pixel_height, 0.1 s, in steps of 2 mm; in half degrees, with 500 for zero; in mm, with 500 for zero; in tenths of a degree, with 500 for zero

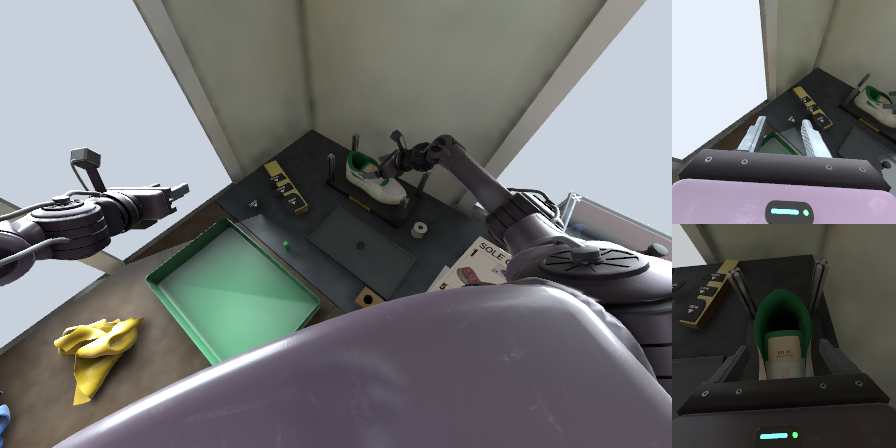R 141 638 638, -57 67 48, 64 0 77, 100. L -360 400 335, -1 57 82, 100 0 1, 51. Base. Camera 1624, 0 85 52, 100 0 0

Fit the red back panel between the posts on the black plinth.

R377161509500502500500 L168188612 B500500500
